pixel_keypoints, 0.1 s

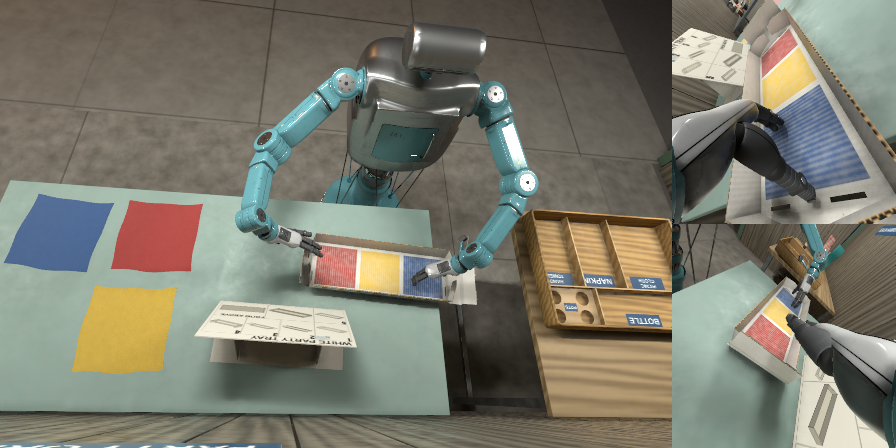R -152 77 1205, -12 42 90, 98 22 4, 30, tips 56 104 74, 26 143 97, 5 153 102. L 341 196 1353, -6 47 88, 97 -17 16, 96, tips 15 12 123, 21 -105 124, 4 -106 125. Base. Camera 2076, 13 -42 -90

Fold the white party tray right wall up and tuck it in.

R453514500446533500459537500t500500500i501500500m500500500 L599562511606574509577584514t500500500i500500500m499504502 B500500500
